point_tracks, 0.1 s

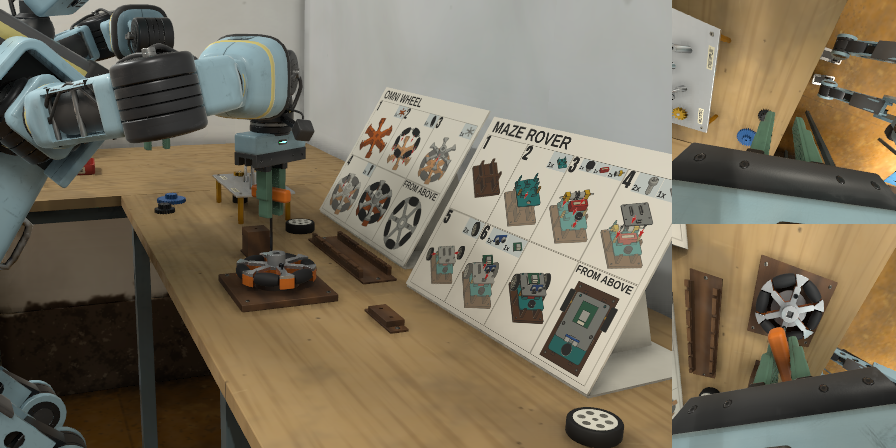R -101 -24 1271, -2 97 25, -62 19 -76, 15. L -355 -160 1625, -1 97 26, -87 12 -48, 26. Base. Camera 430, 2 -97 -26
0: (269.9, 130.5, 1.240)
1: (277.8, 205.5, 1.284)
2: (262.5, 209.4, 1.258)
10: (153.3, 81.2, 1.594)
11: (144.6, 143.1, 1.614)
12: (167.4, 141.5, 1.636)
base: (0.000, 0.000, 0.000)

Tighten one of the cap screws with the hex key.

0: (270.0, 131.7, 1.241)
1: (276.5, 208.1, 1.275)
2: (264.1, 209.1, 1.268)
10: (153.5, 81.2, 1.594)
11: (144.6, 143.1, 1.614)
12: (167.5, 141.5, 1.636)
